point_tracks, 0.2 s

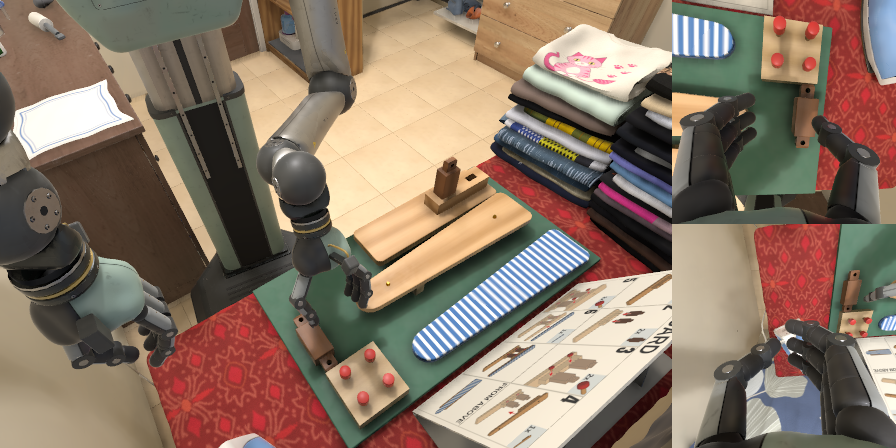R -225 140 472, 7 64 77, 83 -46 31, 6, tips 0 -13 145, 23 11 146, 0 11 146, -23 11 146. L -2 137 696, 22 87 45, -83 40 -38, 66, tips 0 43 145, 23 -41 147, 0 -41 147, -23 -41 147. Camera 730, -6 -64 -76
0: (81.4, 291.6, 0.380)
1: (126.7, 351.5, 0.468)
2: (148.8, 339.2, 0.476)
3: (0.000, -0.013, 0.145)
4: (0.023, 0.011, 0.146)
5: (0.000, 0.011, 0.146)
6: (-0.023, 0.011, 0.146)
10: (316.8, 244.1, 0.642)
11: (311.7, 316.7, 0.680)
12: (354.4, 292.4, 0.712)
13: (0.000, 0.043, 0.145)
14: (0.023, -0.041, 0.147)
15: (0.000, -0.041, 0.147)
16: (-0.023, -0.041, 0.147)

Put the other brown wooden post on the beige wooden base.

0: (81.4, 291.7, 0.380)
1: (126.6, 351.7, 0.468)
2: (148.8, 339.3, 0.476)
10: (311.7, 255.7, 0.626)
11: (303.5, 324.2, 0.676)
12: (346.9, 299.0, 0.708)
13: (0.000, 0.042, 0.145)
14: (0.023, -0.040, 0.147)
16: (-0.023, -0.040, 0.147)
